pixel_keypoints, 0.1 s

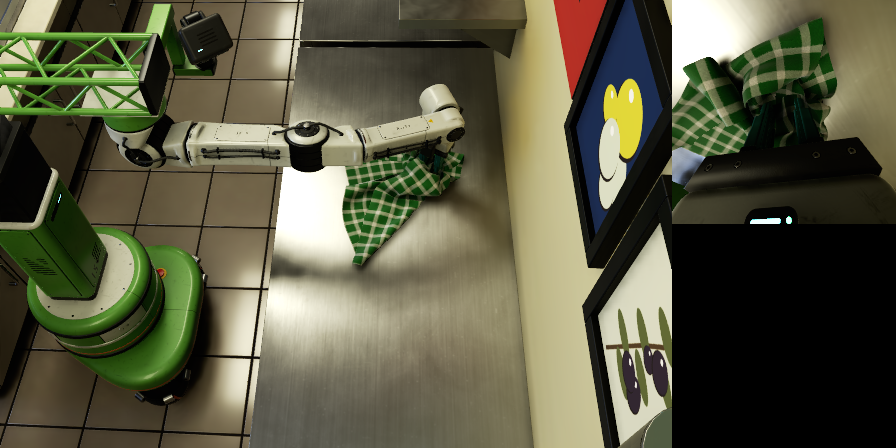R 251 -160 1755, 4 54 84, 85 42 -31, 30. Camera 2339, -5 -54 -84

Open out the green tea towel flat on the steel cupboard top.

R597364500587403499600413501
